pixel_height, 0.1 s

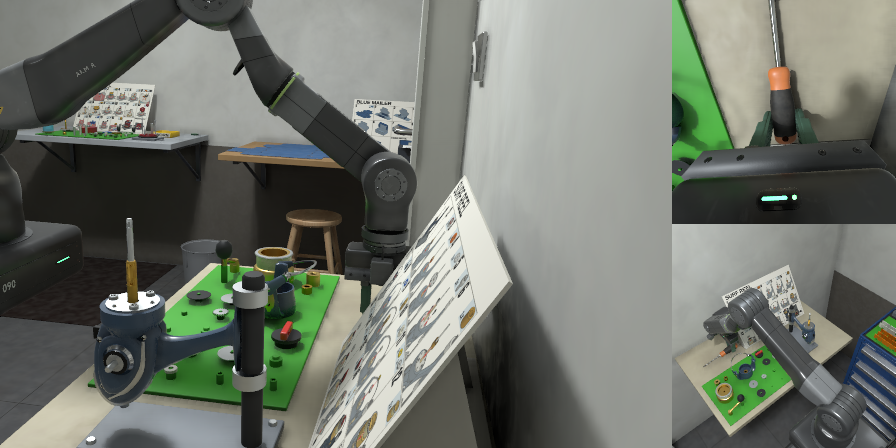R 84 361 811, 1 100 1, 99 -1 -13, 31. Base. Camera 373, 1 25 97, 100 -5 0

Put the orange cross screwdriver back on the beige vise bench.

R378321012500500500515 B500500500
